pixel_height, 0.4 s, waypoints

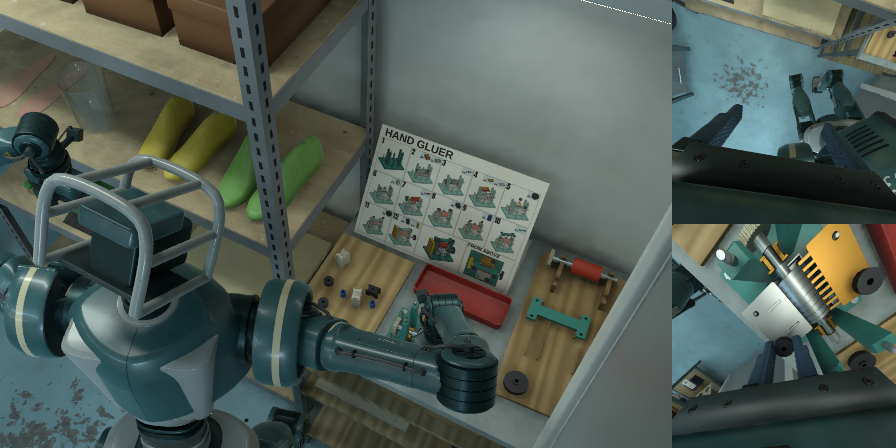R 180 1329 671, 0 100 0, 84 0 54, 25. L -515 989 810, 0 100 0, 88 0 -47, 110. Base. Camera 1421, -2 79 62, 100 2 0

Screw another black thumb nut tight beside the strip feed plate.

R433359092500500500515 L075214432 B500500500
